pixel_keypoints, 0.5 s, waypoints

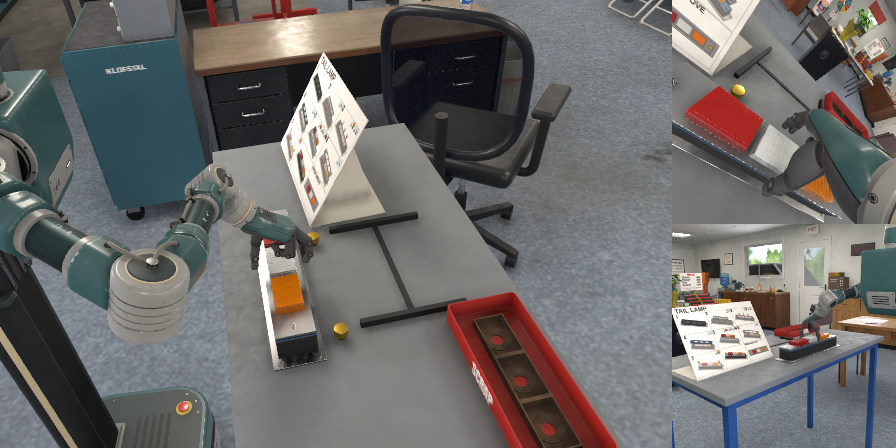R -115 72 1129, 6 83 56, 98 -17 14, 90, tips 15 -6 125, 24 100 125, 7 99 125, -10 40 65, -22 39 59. Base. Camera 828, -5 -78 -62

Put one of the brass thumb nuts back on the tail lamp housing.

R440456457428542454467524465t500515500i500482500m500483500r500500500l501500499 B500500500
